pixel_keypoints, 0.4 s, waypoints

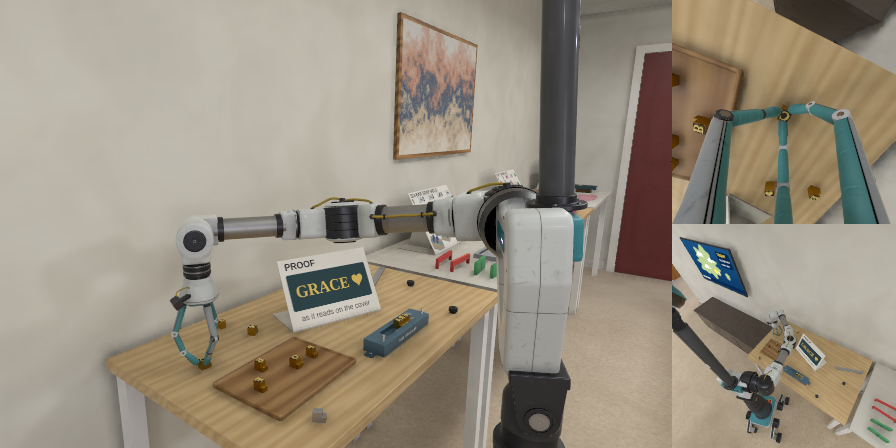R -308 313 1017, 0 98 21, -71 -15 69, 15, tips 0 -12 198, 14 6 199, -14 6 199. Base. Camera 544, 0 -98 -21

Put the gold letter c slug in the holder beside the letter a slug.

R366605493370680499366675489t500503499i491497497m510497497 B500500500
